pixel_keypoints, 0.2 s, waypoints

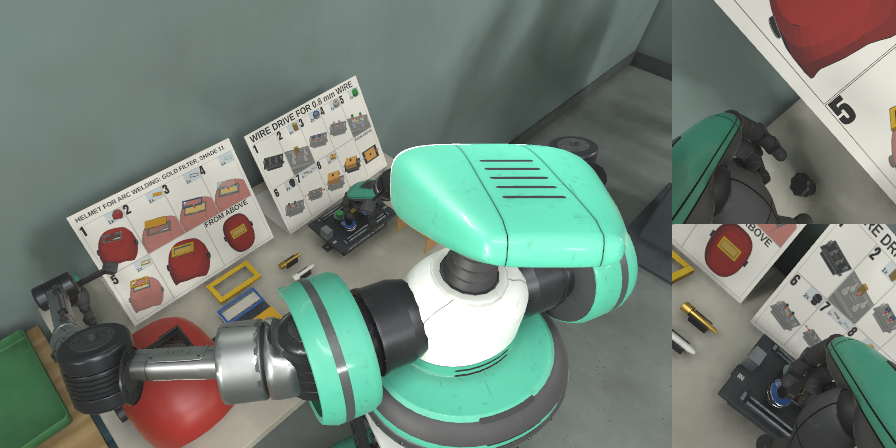R 57 -9 1209, 0 68 73, -76 -48 45, 32, tips 15 14 124, 15 79 125, 6 44 74, -10 40 66, -21 39 59. L -574 194 1125, 2 69 73, 60 57 -56, 36, tips 15 -12 124, 15 -82 126, 6 -43 74, -10 -40 66, -21 -39 59. Base. Camera 1032, 0 -68 -73

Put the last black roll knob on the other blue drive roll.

R524439499531501498513484500t500499500i500500500m500499499r500500500l501500499 L231577506256634508249613504t501500501i500500500m500500500r500500499l500500500 B500500500
